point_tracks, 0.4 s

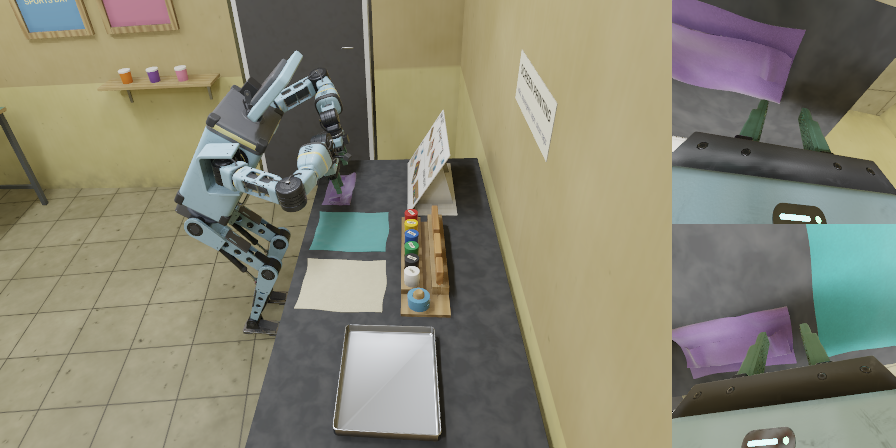R 15 -149 1985, 34 78 53, -12 59 -80, 44. L 43 -289 2179, 33 79 52, 12 -58 80, 44. Base. Camera 1112, -9 -81 -58
0: (328.7, 161.5, 1.922)
1: (339.6, 182.3, 2.011)
2: (337.9, 190.7, 1.959)
10: (335.6, 135.0, 2.117)
11: (345.3, 155.3, 2.205)
12: (343.8, 162.0, 2.153)
base: (0.000, 0.000, 0.000)

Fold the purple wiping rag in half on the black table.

0: (330.4, 161.7, 1.922)
1: (339.6, 182.6, 2.013)
2: (339.7, 190.7, 1.960)
10: (337.2, 135.6, 2.115)
11: (345.4, 156.0, 2.205)
12: (345.6, 162.5, 2.153)
